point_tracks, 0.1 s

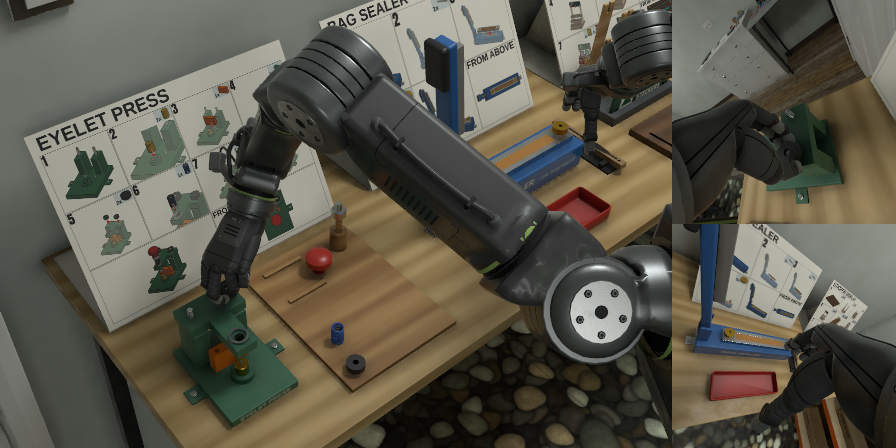R 331 -134 1119, -1 73 68, -5 -68 73, 81, tips 13 -10 103, 18 89 104, 3 89 105, -11 90 102, -24 88 86. L -148 85 1121, -1 73 68, 48 -59 65, 20, tips 12 -22 105, 20 -54 106, 5 -55 105, -8 -34 52, -17 -33 47. Base. Camera 939, 1 -73 -68
0: (599.2, 46.7, 1.037)
1: (589.1, 147.2, 1.082)
2: (569.2, 103.2, 1.155)
3: (0.013, -0.010, 0.103)
4: (0.018, 0.089, 0.104)
5: (0.003, 0.089, 0.105)
6: (-0.011, 0.090, 0.102)
7: (-0.024, 0.088, 0.086)
10: (218.3, 221.0, 1.039)
11: (234.1, 276.5, 1.134)
12: (217.6, 295.4, 1.108)
13: (0.012, -0.022, 0.105)
14: (0.020, -0.054, 0.106)
15: (0.005, -0.055, 0.105)
16: (-0.008, -0.034, 0.052)
17: (-0.017, -0.033, 0.047)
base: (0.000, 0.000, 0.000)

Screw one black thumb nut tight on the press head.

0: (599.4, 46.8, 1.037)
1: (589.2, 147.2, 1.082)
2: (569.4, 103.2, 1.155)
10: (218.8, 220.8, 1.039)
11: (233.9, 281.5, 1.126)
12: (218.9, 290.2, 1.114)
13: (0.015, -0.046, 0.096)
14: (0.018, -0.041, 0.101)
15: (0.005, -0.046, 0.101)
16: (-0.008, -0.034, 0.051)
17: (-0.017, -0.033, 0.045)
